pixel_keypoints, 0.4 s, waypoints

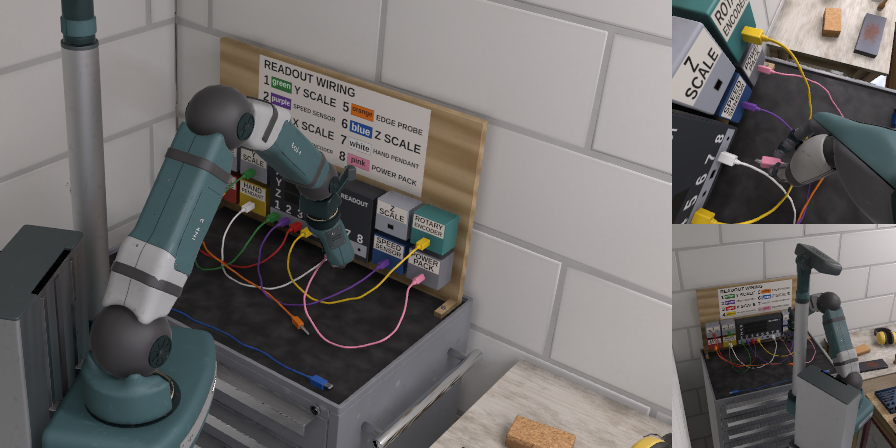R -14 58 2003, -22 22 95, 48 87 -9, 0, tips 16 36 125, 21 58 126, 5 40 64. Base. Camera 1118, 6 -87 -48

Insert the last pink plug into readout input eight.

R512528514501539515504553514t504515495i499488496m500500501 B500500500
